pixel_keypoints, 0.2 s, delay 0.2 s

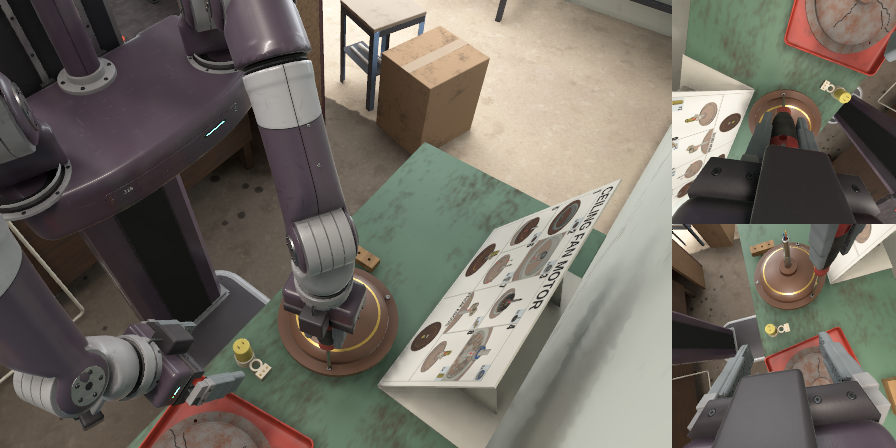R -173 179 691, 39 15 91, 73 54 -41, 94. L -14 151 720, 0 60 80, -93 -29 22, 33. Base. Camera 865, 0 -60 -80

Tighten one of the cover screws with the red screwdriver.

R307708500346656500399737500 L487594506476646507501669503 B500500500
